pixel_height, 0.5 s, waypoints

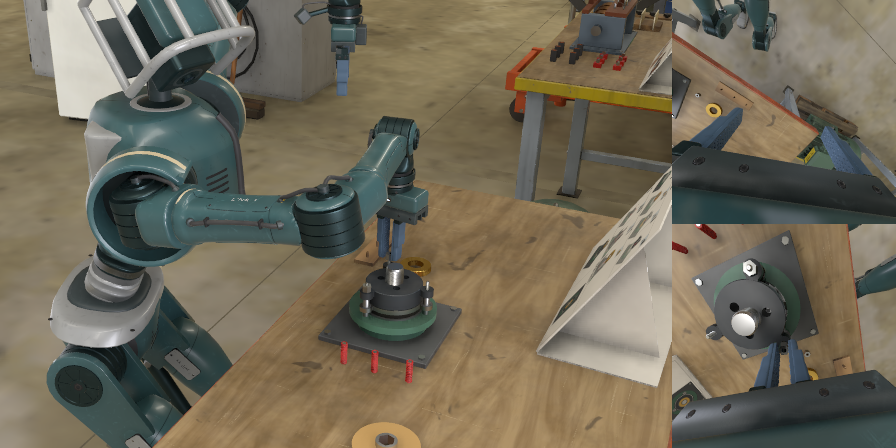R 106 707 1349, 0 100 0, -84 0 54, 14. L 24 528 1747, 0 100 0, 4 0 100, 110. Base. Camera 822, 1 44 90, 100 -2 0

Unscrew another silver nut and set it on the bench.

R391241131500524500486 L342080295
